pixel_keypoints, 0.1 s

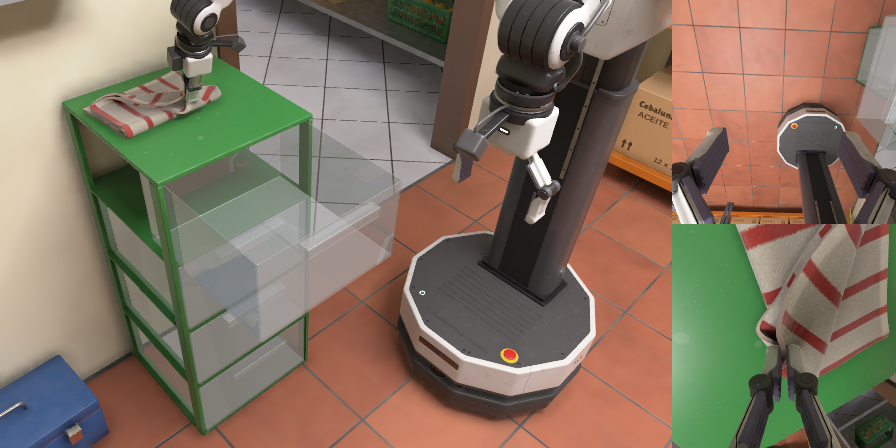R -302 -273 1286, -23 50 83, -47 -81 35, 4. L 200 -33 770, -4 76 65, -69 -49 53, 96. Camera 1580, 4 -76 -65

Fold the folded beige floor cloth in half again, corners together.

R351206503351279503349269502 L680334500621427500698493500
